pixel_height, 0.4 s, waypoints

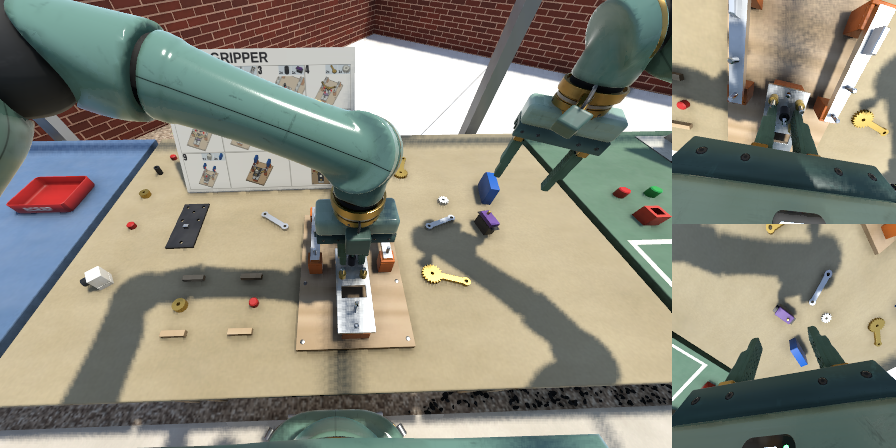R 329 278 329, 0 100 0, -88 0 48, 65. L 28 362 216, 0 100 -1, 100 0 3, 21. Base. Camera 432, 0 78 62, 100 0 0

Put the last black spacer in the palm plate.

R523175154 L351249089499500500500
